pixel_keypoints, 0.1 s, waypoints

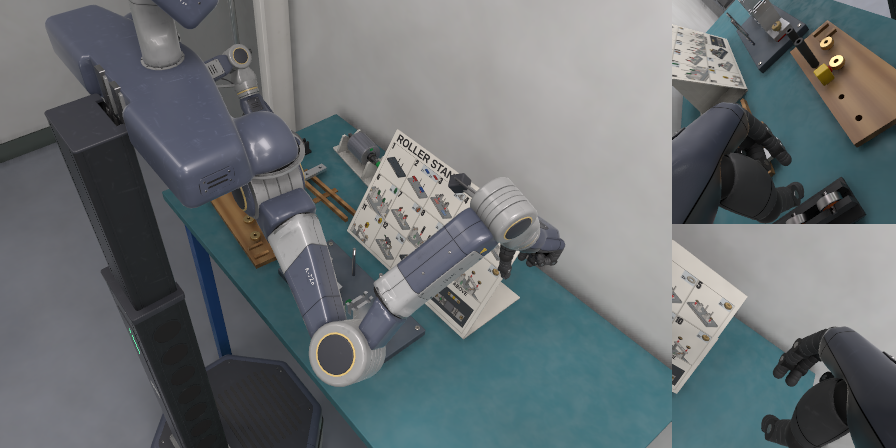R 304 68 1000, 0 70 72, 79 -43 42, 37, tips 15 21 124, 24 73 125, 6 73 125, -10 41 66, -22 39 60. L -216 -218 1650, 3 73 69, -51 -58 63, 10, tips 15 -29 124, 15 -64 125, 6 -44 74, -10 -40 66, -22 -39 60. Base. Camera 1130, 0 -70 -71

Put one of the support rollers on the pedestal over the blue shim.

R696484500666572499690546501t500500500i500500500m501499500r500500500l501500499 L413326508415376509422386506t500500500i500500499m500500499r500500500l500499499 B501501500
